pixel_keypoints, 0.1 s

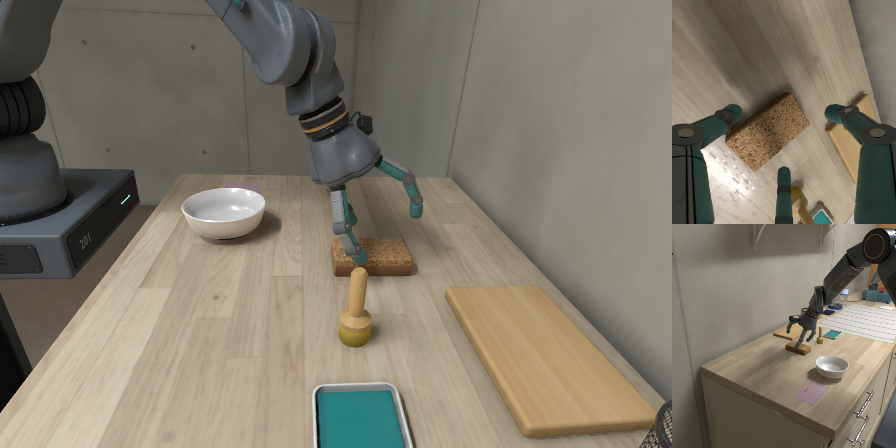R 54 3 552, 41 80 44, 52 20 -83, 103, tips 0 -60 147, 51 30 147, -52 30 147. Camera 1226, 5 -89 -46

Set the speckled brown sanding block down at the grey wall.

R501415519510509519564539517t500500500i500500500m500500500
